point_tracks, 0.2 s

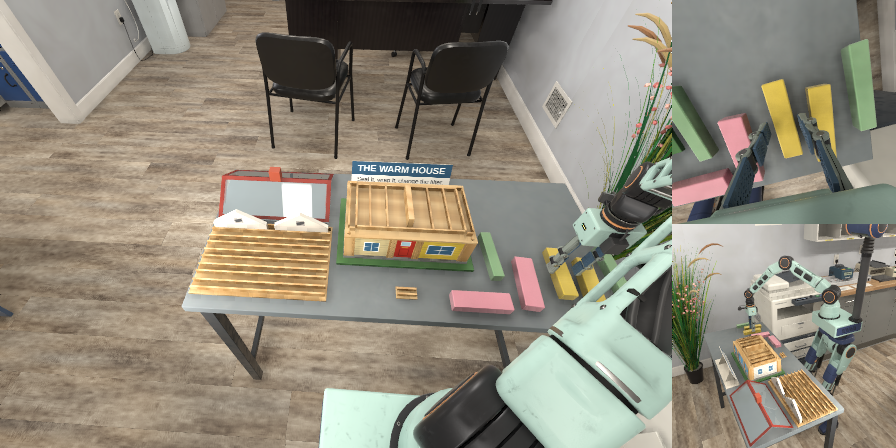R 574 105 798, 0 63 78, 99 8 -6, 50. Base. Camera 729, 0 -63 -78
0: (596.9, 236.6, 0.704)
1: (551.4, 264.0, 0.800)
2: (580.6, 266.4, 0.796)
base: (0.000, 0.000, 0.000)

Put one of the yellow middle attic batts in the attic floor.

0: (595.5, 237.9, 0.708)
1: (550.4, 265.0, 0.804)
2: (579.4, 267.5, 0.799)
